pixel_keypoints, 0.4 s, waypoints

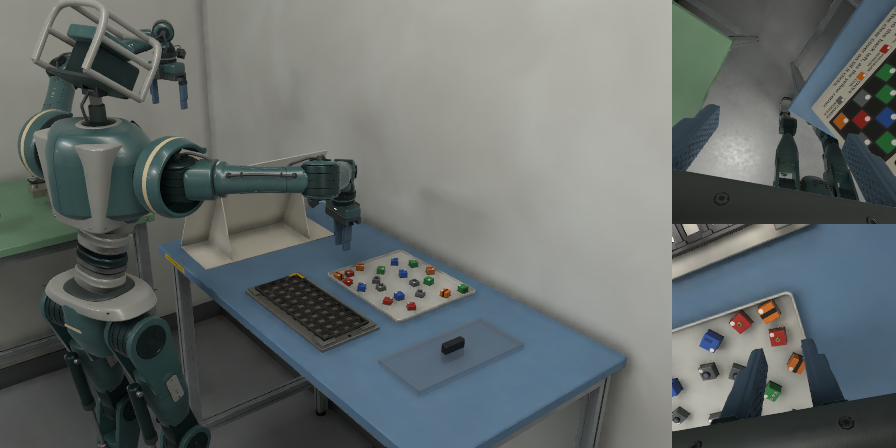R 18 52 1921, -1 92 39, -51 -34 79, 32. L -502 -367 2116, 0 92 40, 83 22 -51, 110. Base. Camera 910, 0 -92 -40

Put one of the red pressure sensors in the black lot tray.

R517489506520554506512544506 L330258500 B500500500
